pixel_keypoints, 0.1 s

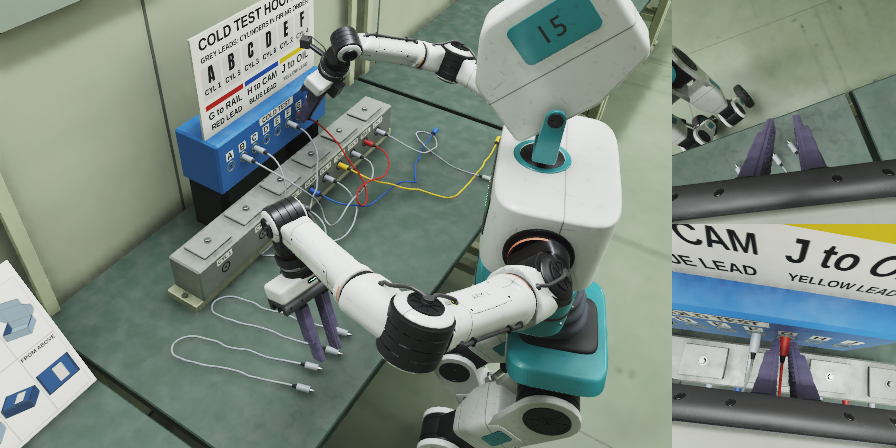R -79 -280 1595, -39 47 79, 56 -56 61, 13. L -17 217 1095, 25 87 43, -72 46 -52, 27. Base. Camera 1103, 1 -73 -68

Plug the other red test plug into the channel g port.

R487291498464342495474329501 L471599499479694499499671499 B500500500
